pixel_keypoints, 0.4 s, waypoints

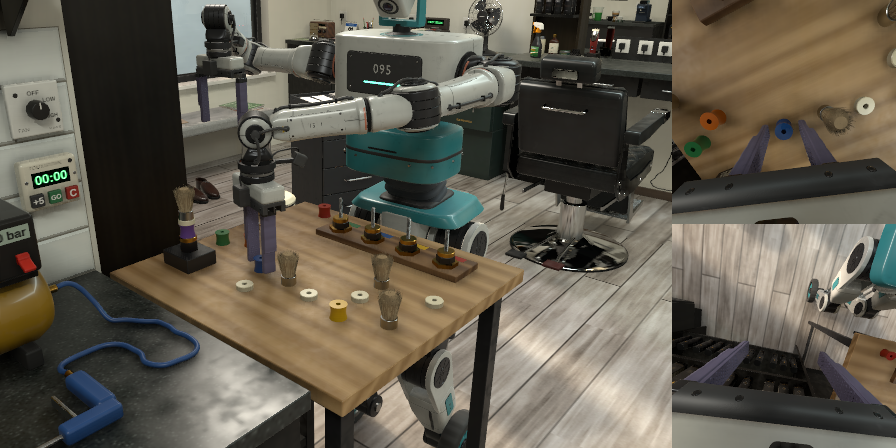R -296 -272 1653, 0 93 37, 80 23 -56, 128. L -146 71 1226, 0 93 37, 55 31 -78, 54. Base. Camera 542, 0 -93 -37

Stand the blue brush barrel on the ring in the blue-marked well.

R384276500 L422471504434567504416547504
